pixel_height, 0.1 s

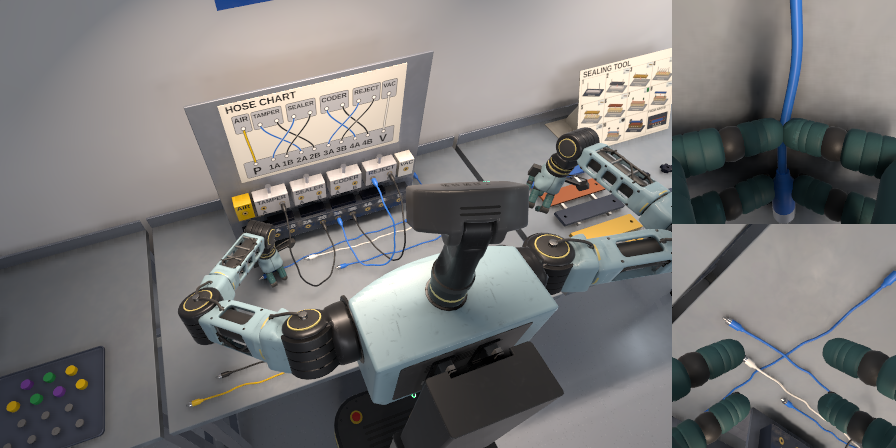R 504 893 736, -14 99 5, -36 0 -93, 40, tips 19 -28 112, 19 28 113, -19 28 112, -19 -28 113. L -234 1123 653, 1 100 1, 52 0 -86, 0, tips 19 6 108, 19 -8 108, -19 -12 107, -19 12 107. Base. Camera 1115, -3 80 60, 100 4 0

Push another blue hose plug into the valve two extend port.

R529200222500500500501t500500500i500500500m500500500r500500499 L272271018500500500500t500492493i500513490m500512491r500488491 B500500500
